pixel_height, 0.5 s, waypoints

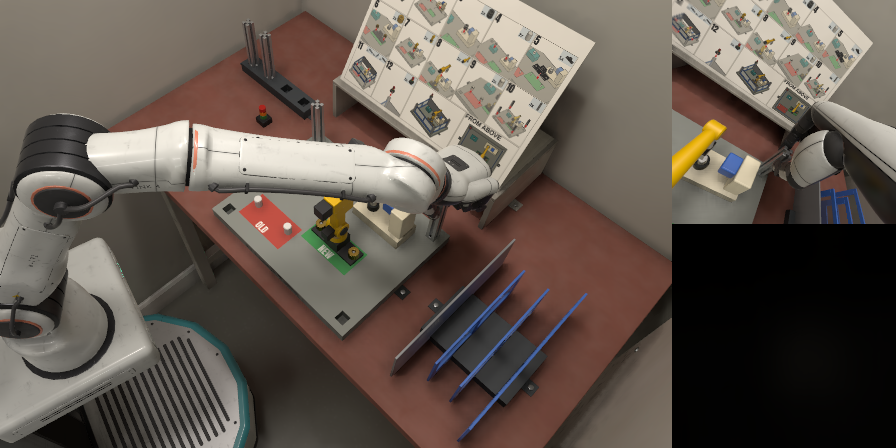R 193 824 557, 6 100 5, 73 -8 68, 3, tips 21 50 176, 22 84 178, 9 64 89, -15 61 79, -31 59 72. Base. Camera 956, 0 85 53, 100 0 0

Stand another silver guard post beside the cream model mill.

R439207125500500500498t500499500i500501500m500500500r500500500l501500500
